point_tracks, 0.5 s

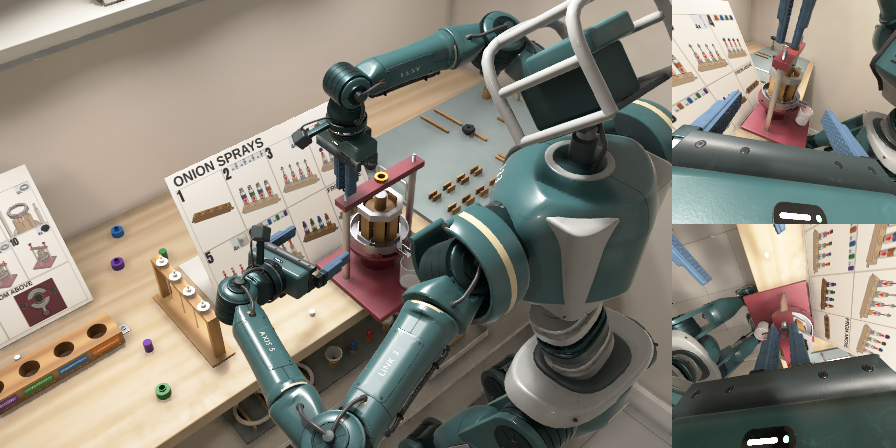R 19 -70 1266, 1 73 68, -64 -52 56, 14. L -35 39 1236, 58 -39 72, 81 37 -45, 109. Base. Camera 1057, -3 -74 -67
0: (345.4, 129.8, 1.183)
1: (351.5, 188.8, 1.256)
2: (339.2, 179.5, 1.275)
10: (271.5, 274.9, 1.150)
11: (344.7, 259.2, 1.207)
12: (286.7, 231.1, 1.265)
base: (0.000, 0.000, 0.000)

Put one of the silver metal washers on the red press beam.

0: (345.5, 133.0, 1.188)
1: (350.7, 191.1, 1.261)
2: (339.9, 182.9, 1.278)
10: (271.3, 274.9, 1.150)
11: (344.6, 259.3, 1.207)
12: (286.6, 231.1, 1.265)
